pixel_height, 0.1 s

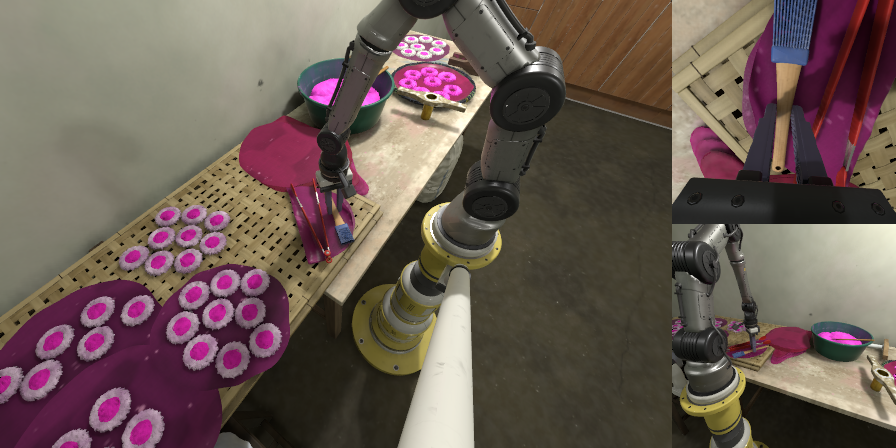R -5 588 459, 0 100 0, -95 0 -32, 17. Camera 635, 0 82 57, 100 0 0

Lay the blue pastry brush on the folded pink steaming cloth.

R333207047500500500511
